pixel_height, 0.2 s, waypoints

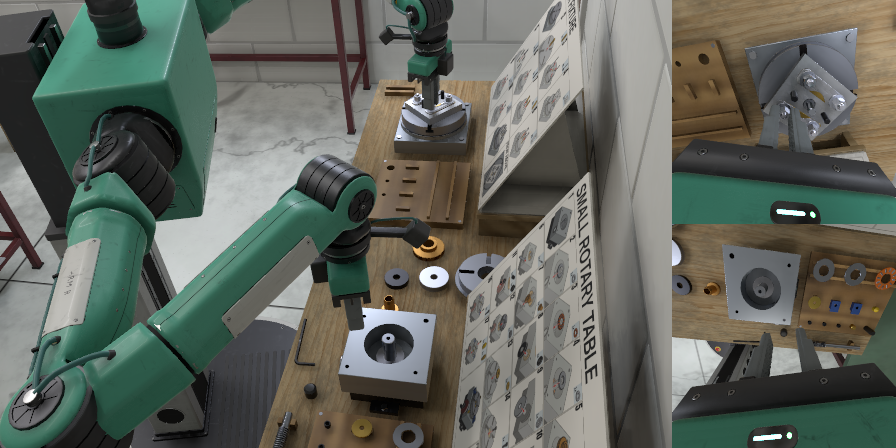R -59 702 601, 0 100 0, 7 0 -100, 30. L 108 798 1243, -1 100 0, 53 0 84, 12. Base. Camera 906, -8 67 74, 99 12 0

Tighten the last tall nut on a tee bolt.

R354309203500500499501 L430098114500486500514 B500500500
